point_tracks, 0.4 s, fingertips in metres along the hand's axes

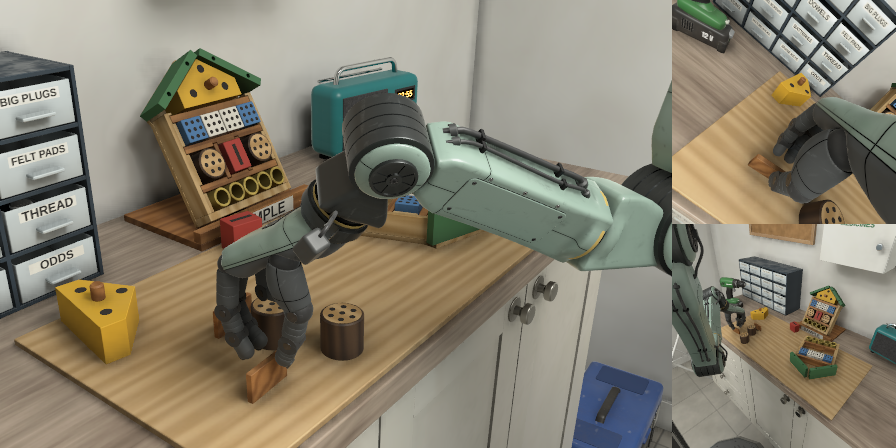R -71 125 733, 0 92 40, -84 -22 50, 23, tips 19 35 149, 31 77 150, 8 77 150, -13 48 80. Base. Camera 469, 0 -92 -40
0: (262.0, 238.6, 0.684)
1: (283.4, 349.9, 0.722)
2: (250.8, 337.4, 0.743)
3 thumb: (0.019, 0.035, 0.149)
4 index: (0.031, 0.077, 0.150)
5 middle: (0.008, 0.077, 0.150)
6 ring: (-0.013, 0.048, 0.080)
base: (0.000, 0.000, 0.000)

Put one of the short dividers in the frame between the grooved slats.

0: (259.7, 257.1, 0.689)
1: (280.9, 366.9, 0.726)
2: (248.6, 353.9, 0.747)
4 index: (0.030, 0.077, 0.150)
5 middle: (0.008, 0.078, 0.150)
